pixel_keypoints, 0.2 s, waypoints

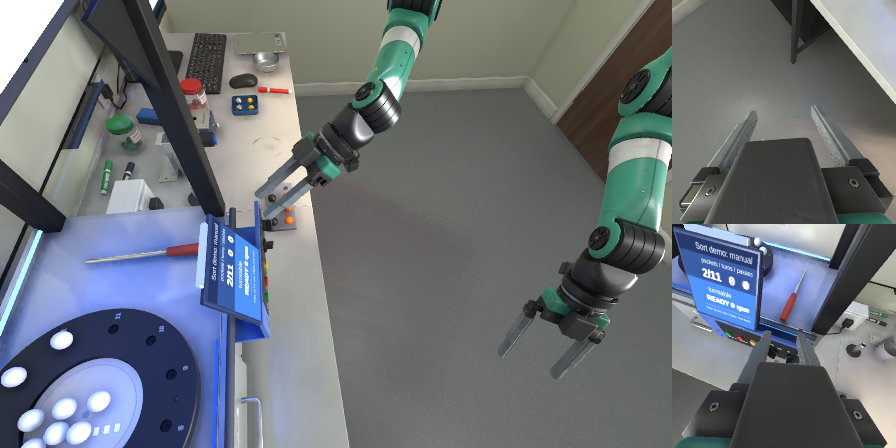R -122 -38 553, -76 59 25, -44 -77 47, 38. L 339 238 545, -24 85 47, -93 -34 15, 80. Base. Camera 760, 7 -55 -83

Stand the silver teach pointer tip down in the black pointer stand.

R481401500436484499425449499 L732628499 B500500500
